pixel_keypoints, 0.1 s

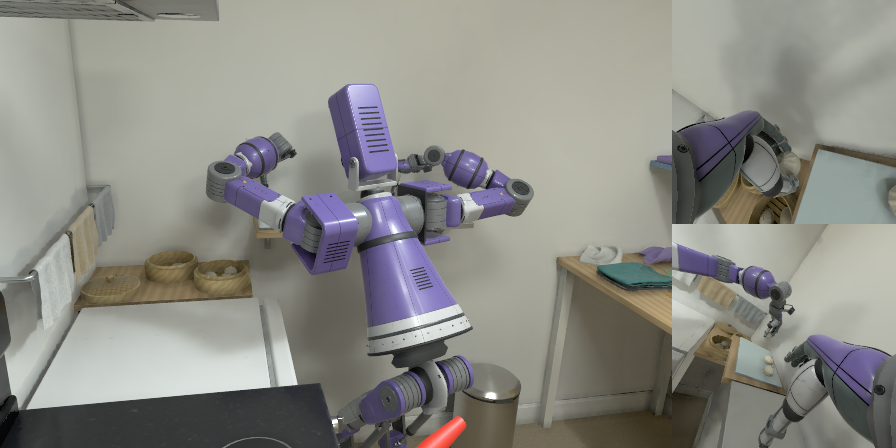R 140 -118 1877, -48 81 33, -86 -51 1, 96, tips 15 -12 123, 21 106 124, 4 106 125, -13 107 122. L -276 -89 1893, -5 95 31, 85 21 -48, 34, tips 15 -21 124, 24 -70 125, 7 -71 125, -10 -41 60. Base. Camera 724, 2 -96 -29

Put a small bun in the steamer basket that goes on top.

R558402500 L408411490410463492402460489t500495500i500503499m500502500r500500500 B500500500
